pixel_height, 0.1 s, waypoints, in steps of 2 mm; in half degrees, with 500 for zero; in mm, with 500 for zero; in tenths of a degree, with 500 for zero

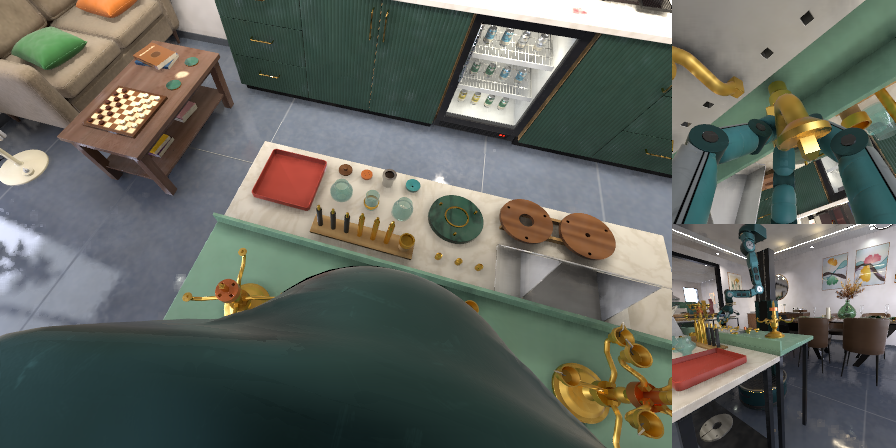R 200 852 181, 25 84 47, -8 -47 88, 10, tips 0 -10 152, 7 4 153, -19 11 154. Base. Camera 1719, 0 89 46, 100 0 0

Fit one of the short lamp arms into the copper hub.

R401301433500509502490t500503499i497499499m502499499 B500500500
